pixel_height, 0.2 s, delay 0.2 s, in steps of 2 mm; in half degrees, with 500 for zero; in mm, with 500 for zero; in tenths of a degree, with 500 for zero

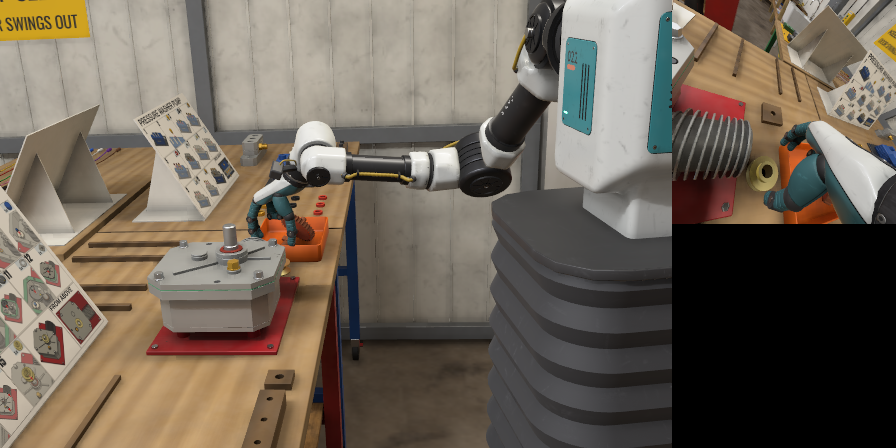R -148 486 1353, 0 100 0, -85 0 53, 70, tips 15 4 125, 24 89 125, 6 89 125, -10 40 66, -21 39 59. Base. Camera 1442, -1 32 95, 100 4 0

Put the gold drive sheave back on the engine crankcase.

R274242471500500500501t500500500i500500500m500500500r500500500l500500500 B500500500
